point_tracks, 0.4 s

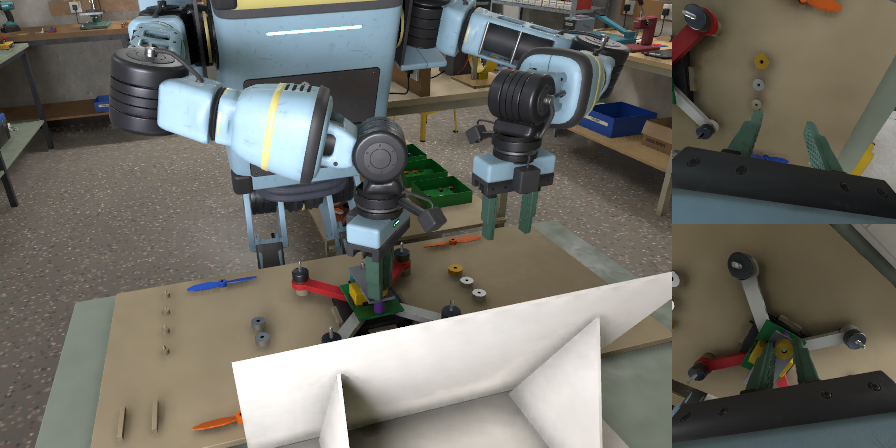R 64 89 789, 4 89 45, -48 42 -77, 24. L 270 6 856, 4 89 45, 96 -16 22, 54. Base. Camera 525, -4 -89 -45
0: (378.8, 209.8, 0.735)
1: (385.1, 276.6, 0.806)
2: (372.7, 291.7, 0.773)
10: (513.8, 154.7, 0.802)
11: (526.5, 222.8, 0.864)
12: (484.7, 230.5, 0.848)
base: (0.000, 0.000, 0.000)

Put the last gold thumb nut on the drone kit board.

0: (378.6, 210.2, 0.734)
1: (373.8, 279.0, 0.802)
2: (384.2, 290.2, 0.775)
10: (513.7, 154.9, 0.801)
11: (526.4, 223.0, 0.864)
12: (484.6, 230.7, 0.847)
